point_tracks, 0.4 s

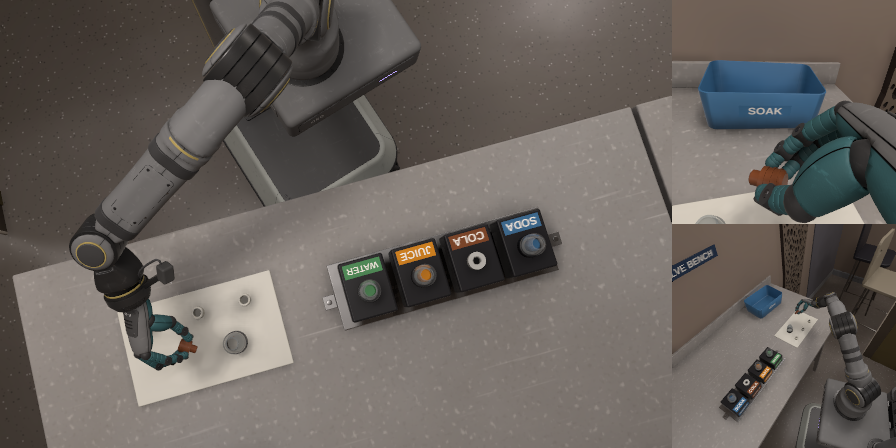R -237 188 936, 58 34 74, -33 93 -17, 14, tips 13 26 104, 18 51 106, 3 54 105. Base. Camera 1094, 0 -14 -99
0: (115.7, 328.4, 0.848)
1: (185.9, 334.3, 0.939)
2: (177.6, 355.8, 0.934)
3: (0.013, 0.026, 0.104)
4: (0.018, 0.051, 0.106)
5: (0.003, 0.054, 0.105)
base: (0.000, 0.000, 0.000)

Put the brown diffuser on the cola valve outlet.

0: (182.1, 318.1, 0.791)
1: (230.1, 324.7, 0.900)
2: (226.8, 338.2, 0.895)
3: (0.014, 0.037, 0.101)
4: (0.017, 0.044, 0.103)
5: (0.003, 0.050, 0.103)
